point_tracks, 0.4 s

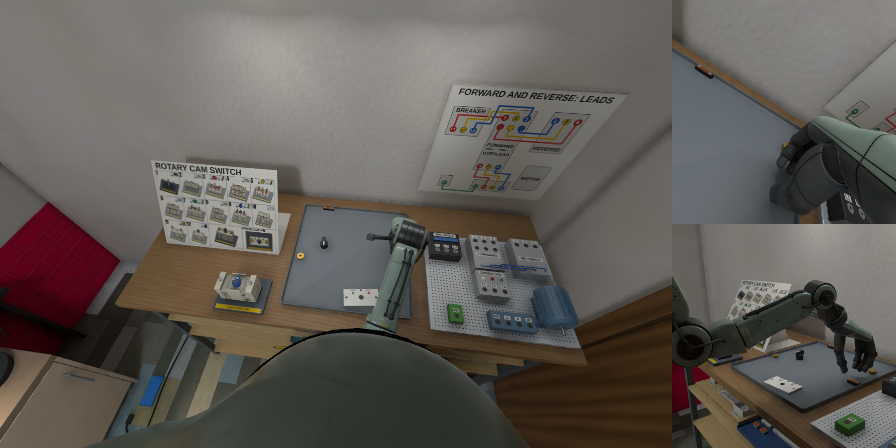R 201 73 951, 0 61 79, 28 -76 59, 26, tips 19 34 149, 27 79 150, 5 79 150, -16 80 146. Base. Camera 833, 0 -61 -79
0: (399.7, 223.0, 0.856)
1: (392.1, 249.6, 0.938)
2: (394.2, 238.8, 0.965)
3: (0.019, 0.034, 0.149)
4: (0.027, 0.079, 0.150)
5: (0.005, 0.079, 0.150)
6: (-0.016, 0.080, 0.146)
base: (0.000, 0.000, 0.000)

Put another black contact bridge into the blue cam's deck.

0: (409.6, 228.5, 0.843)
1: (401.1, 256.8, 0.921)
2: (402.8, 242.7, 0.955)
3: (0.020, 0.026, 0.149)
4: (0.027, 0.087, 0.150)
5: (0.005, 0.087, 0.150)
6: (-0.016, 0.087, 0.146)
